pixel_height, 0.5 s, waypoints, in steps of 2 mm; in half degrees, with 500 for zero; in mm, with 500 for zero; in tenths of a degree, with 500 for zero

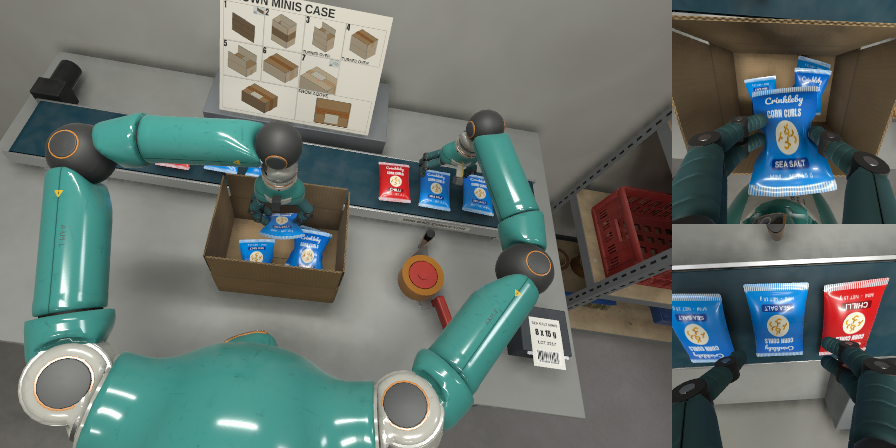R 373 814 590, 0 98 20, -99 -3 10, 82, tips 0 -50 146, 12 49 147, -12 49 147. L -31 719 382, 0 100 0, 99 0 -10, 47, tips 0 37 146, 12 -27 146, -12 -28 147. Base. Camera 1745, 10 88 46, 99 -11 0

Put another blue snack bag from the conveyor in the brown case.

R437185437500503500518t500491500i500509500m500509500 L281244444500500500498t500499500i500500500m500502499 B500500500
